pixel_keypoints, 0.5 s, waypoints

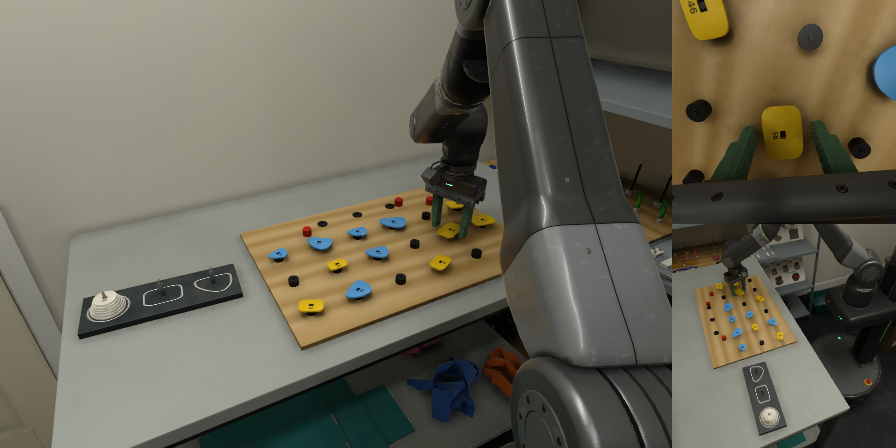R 243 4 916, 2 85 52, -71 -35 61, 55. Base. Camera 519, -2 -85 -52

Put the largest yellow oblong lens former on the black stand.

R619425500623509507601495494 B500500500
